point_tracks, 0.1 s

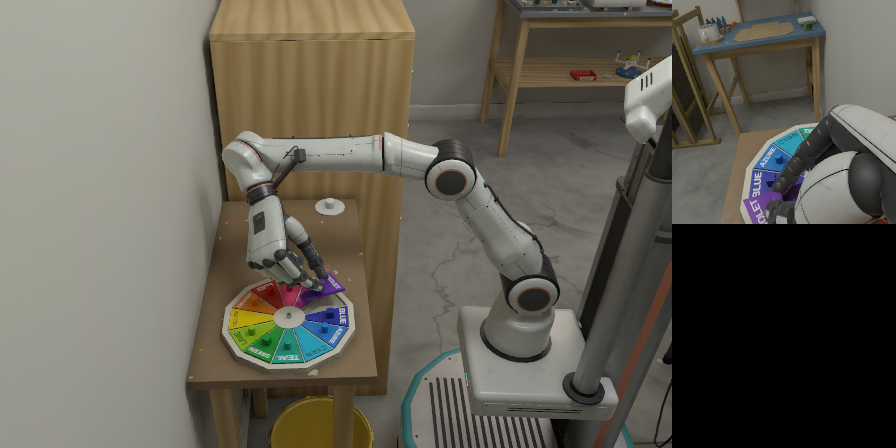R -36 112 1229, 64 68 36, -26 63 -73, 0, tips 21 52 177, 23 81 178, 10 64 89, -15 61 80, -32 60 72. Camera 881, 0 -81 -58
0: (277.0, 238.5, 1.187)
1: (318.6, 274.8, 1.237)
2: (315.8, 281.7, 1.222)
3: (0.021, 0.052, 0.177)
4: (0.023, 0.081, 0.178)
5: (0.010, 0.064, 0.089)
6: (-0.015, 0.061, 0.080)
7: (-0.032, 0.060, 0.072)

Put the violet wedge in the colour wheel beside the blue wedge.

0: (277.8, 246.5, 1.189)
1: (320.1, 280.3, 1.242)
2: (317.9, 287.3, 1.228)
3: (0.023, 0.062, 0.173)
4: (0.025, 0.071, 0.175)
5: (0.009, 0.064, 0.090)
6: (-0.015, 0.061, 0.079)
7: (-0.031, 0.059, 0.073)
